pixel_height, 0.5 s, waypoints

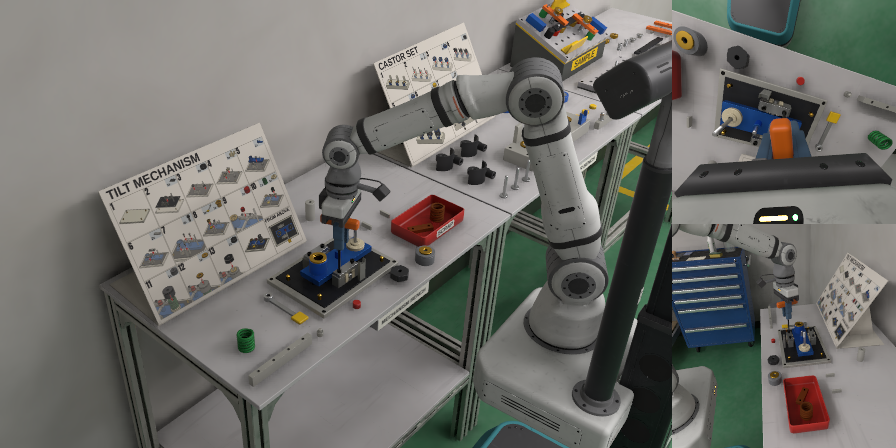R 10 947 1308, -1 100 0, -36 0 -93, 17. Camera 1081, 0 57 82, 100 0 0

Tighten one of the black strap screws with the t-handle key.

R339241133499638500483
